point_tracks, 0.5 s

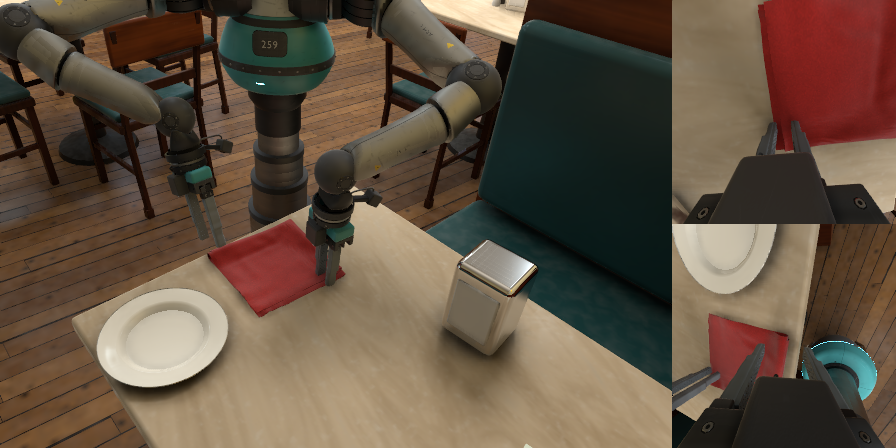R -236 24 976, 18 91 38, -65 -18 74, 56. L -19 91 950, -9 75 65, -58 -57 58, 20. Camera 1429, 5 -78 -62
0: (191.8, 175.7, 0.929)
1: (220.0, 239.6, 0.948)
2: (200.9, 231.6, 1.003)
10: (329.9, 223.5, 0.872)
11: (318.4, 266.0, 0.962)
12: (330.9, 279.6, 0.939)

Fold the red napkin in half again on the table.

0: (192.0, 175.8, 0.930)
1: (220.2, 239.7, 0.948)
2: (201.1, 231.7, 1.004)
10: (331.4, 225.7, 0.871)
11: (320.9, 269.1, 0.959)
12: (331.0, 280.2, 0.940)
